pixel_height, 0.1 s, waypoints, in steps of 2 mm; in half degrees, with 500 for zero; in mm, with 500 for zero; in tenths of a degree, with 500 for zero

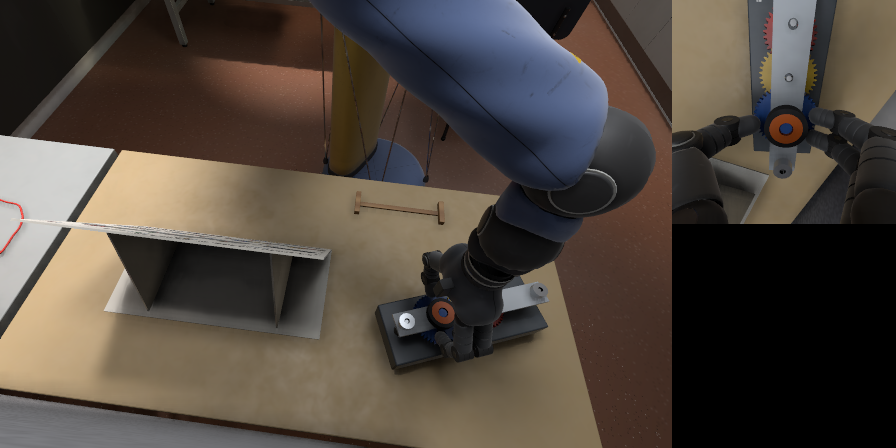R 201 551 172, 0 100 -1, 23 -1 -97, 56, tips 0 -40 165, 15 39 166, -15 39 166. Base. Camera 1472, 4 85 53, 100 -4 0

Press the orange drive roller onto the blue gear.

R444307473501499500501t500499500i500500500m500500500 B500500500
